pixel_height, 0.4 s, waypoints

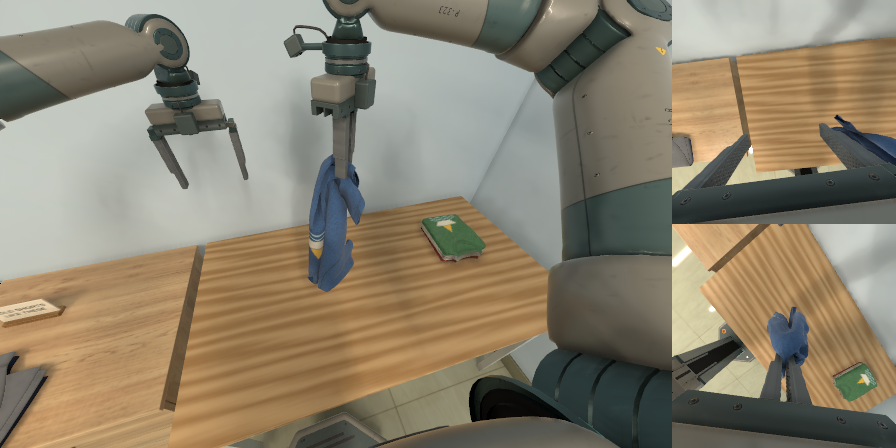R 15 231 404, 0 100 0, 50 0 87, 8. L -296 295 478, 0 100 0, 95 0 30, 128. Base. Head -17 43. Camera 786, 0 69 73, 100 0 0

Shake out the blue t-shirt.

R332134627500515500498 L214177491500500500500
